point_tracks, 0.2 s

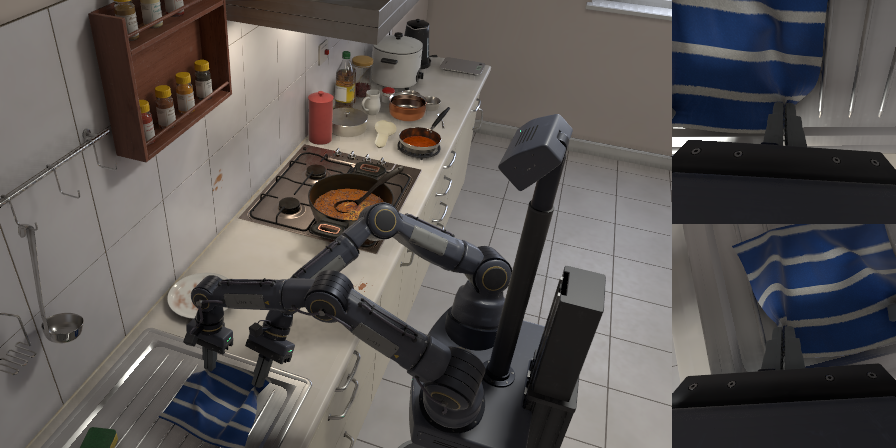R -194 393 1577, -32 94 9, -85 -33 40, 2. L -323 360 1619, -9 87 48, -90 -28 34, 2. Camera 1296, 3 -81 -59
0: (272.3, 335.6, 1.567)
1: (260.9, 382.1, 1.572)
2: (253.8, 378.3, 1.581)
10: (208.6, 326.4, 1.561)
11: (205.4, 362.1, 1.623)
12: (212.5, 365.1, 1.615)

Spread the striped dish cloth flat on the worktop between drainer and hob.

0: (281.2, 326.3, 1.589)
1: (269.6, 372.0, 1.596)
2: (263.2, 368.6, 1.604)
10: (217.8, 317.6, 1.582)
11: (215.1, 352.6, 1.645)
12: (221.5, 355.4, 1.638)
